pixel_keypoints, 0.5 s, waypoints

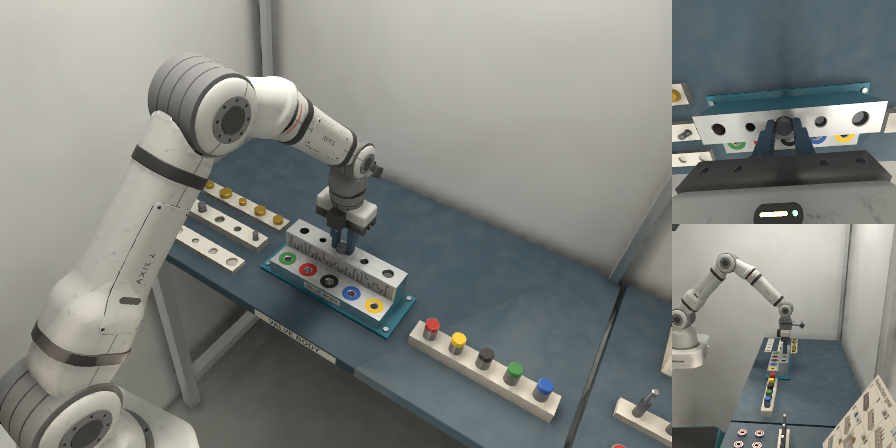R 15 43 1077, -5 74 68, 83 41 -39, 24. Base. Camera 850, 5 -74 -67

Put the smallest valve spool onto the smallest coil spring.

R510463500494521503518539498 B500500500
